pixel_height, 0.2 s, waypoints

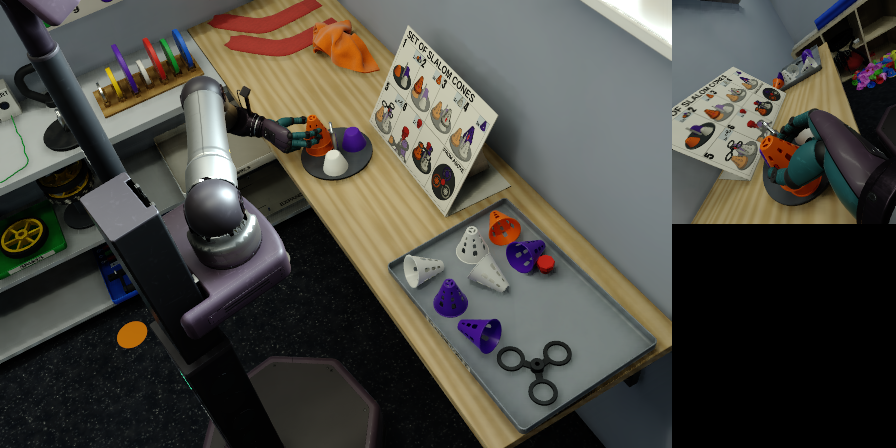R -274 1349 1485, 89 28 35, 37 0 -93, 44, tips 15 13 125, 24 69 125, 6 75 125, -10 41 61, -22 40 55. Base. Camera 1434, -12 76 64, 99 16 0

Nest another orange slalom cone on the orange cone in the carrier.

R313131072500500500485t501506499i500496499m500498499r500500500l500500500
